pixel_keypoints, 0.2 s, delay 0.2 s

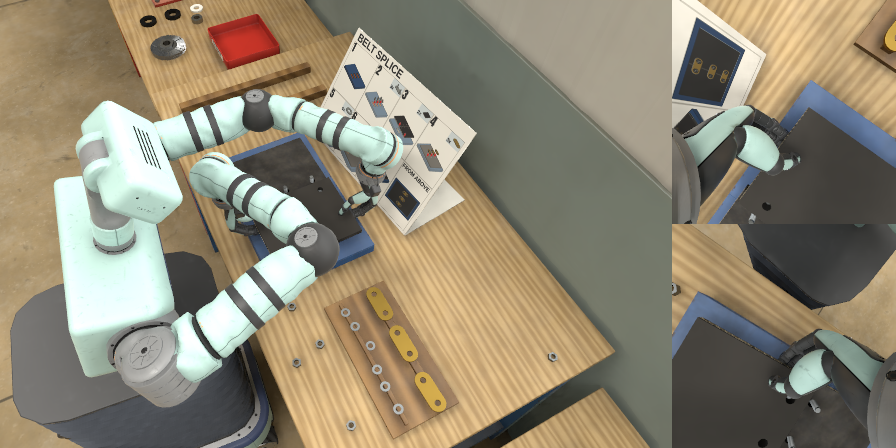R -169 5 1171, 75 22 62, -62 54 56, 12, tips 13 27 104, 17 52 105, 3 51 105. L 24 -24 1192, -74 56 38, -59 -25 -77, 12, tips 13 -25 104, 18 -49 105, 4 -50 106. Base. Camera 1887, 0 -55 -83

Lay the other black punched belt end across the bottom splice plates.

R379483500427499504423506498t502511497i500491497m500494497 L549438501507481505512485497t502486496i499512496m500503499 B500500500
